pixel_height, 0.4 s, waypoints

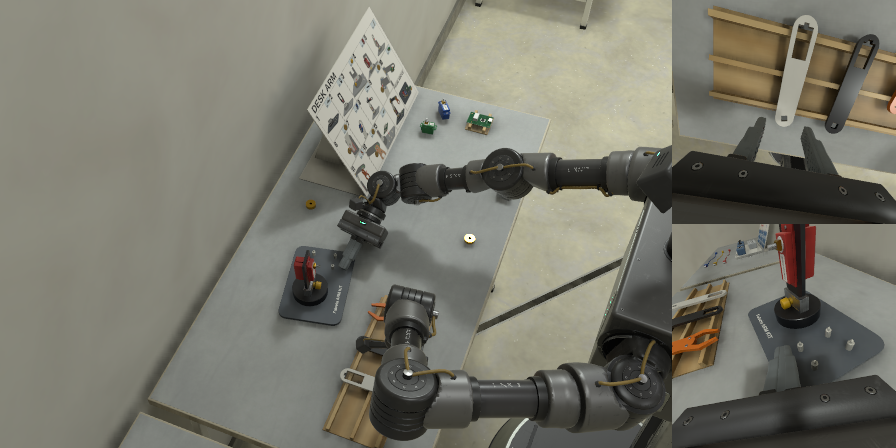R -36 1632 1173, -48 45 -75, -85 -3 52, 0. L 85 1580 828, -1 100 0, 39 0 92, 50. Base. Camera 1657, -3 78 62, 100 3 0

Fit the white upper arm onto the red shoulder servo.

R345270000503501494501 L399388041500498499500 B500500500
